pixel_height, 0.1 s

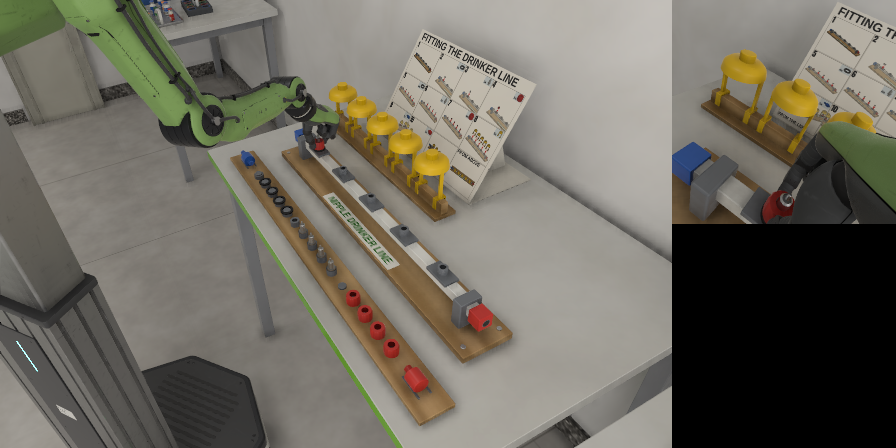R -89 688 1172, -13 98 16, 80 0 60, 9, tips 14 30 124, 16 64 125, 7 45 63, -10 43 56. Base. Camera 786, -4 63 77, 100 7 0

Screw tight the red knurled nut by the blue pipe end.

R318141098509512506491t508539480i507463480m500500500r500501500 B500500500
